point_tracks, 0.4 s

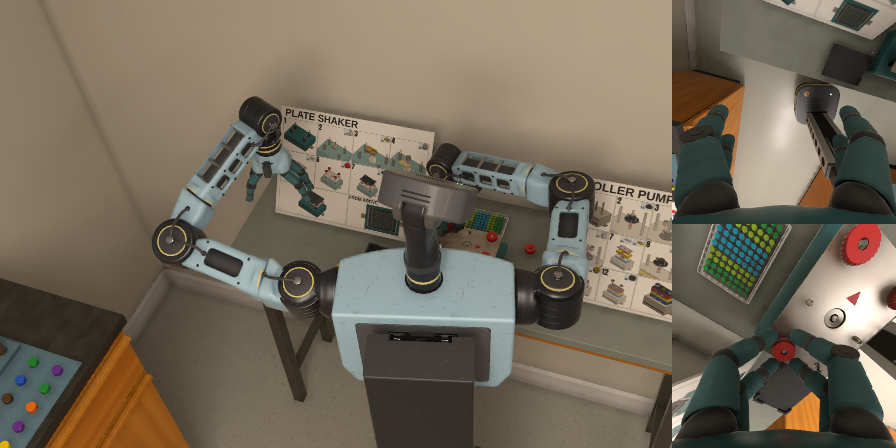R 273 5 2004, 12 65 75, 23 71 -66, 12, tips 19 -14 131, 19 14 131, -19 13 131, -19 -13 131. L -127 -74 1819, 12 66 75, 98 1 -18, 112, tips 19 66 131, 19 -66 131, -19 -66 131, -19 66 131. Base. Camera 1638, -12 -65 -75
0: (444.7, 191.8, 1.914)
1: (443.6, 220.4, 2.015)
2: (447.8, 229.6, 1.994)
3: (0.019, -0.014, 0.131)
4: (0.019, 0.014, 0.131)
5: (-0.019, 0.013, 0.131)
6: (-0.019, -0.013, 0.131)
10: (268.5, 151.3, 1.730)
11: (307.2, 190.1, 1.808)
12: (250.0, 189.8, 1.831)
13: (0.019, 0.066, 0.131)
14: (0.019, -0.066, 0.131)
15: (-0.019, -0.066, 0.131)
16: (-0.019, 0.066, 0.131)
base: (0.000, 0.000, 0.000)

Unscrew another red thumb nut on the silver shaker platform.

0: (444.6, 191.9, 1.915)
1: (450.1, 221.3, 2.011)
2: (441.3, 228.8, 1.998)
5: (-0.019, 0.014, 0.131)
6: (-0.019, -0.014, 0.131)
10: (268.6, 151.3, 1.730)
11: (307.2, 190.1, 1.808)
12: (250.1, 189.8, 1.831)
